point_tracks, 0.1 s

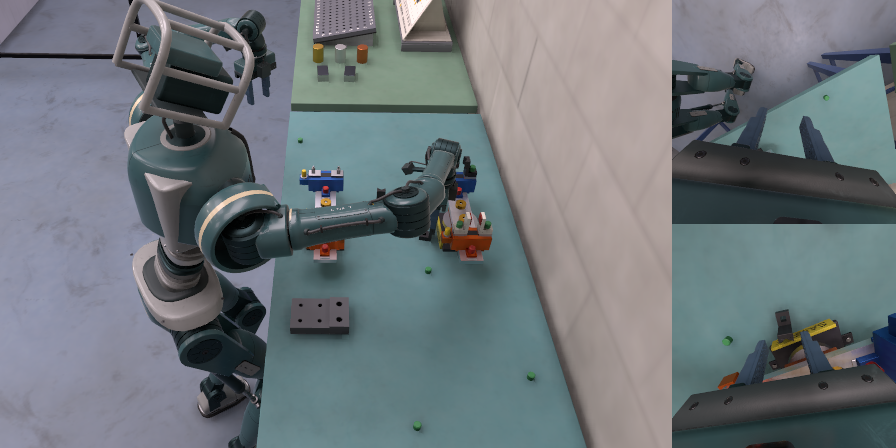R 253 -19 1482, -2 71 70, 19 -69 70, 46. L -219 -361 1607, -1 71 70, 68 -51 52, 47. Base. Camera 1110, 2 -71 -70
0: (439.1, 180.7, 1.398)
1: (431.3, 224.7, 1.459)
2: (433.2, 207.4, 1.506)
10: (253.5, 56.0, 1.523)
11: (266.3, 90.4, 1.625)
12: (248.4, 99.7, 1.590)
base: (0.000, 0.000, 0.000)

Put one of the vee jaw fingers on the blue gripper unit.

0: (438.8, 182.6, 1.404)
1: (431.0, 226.3, 1.465)
2: (433.0, 209.0, 1.512)
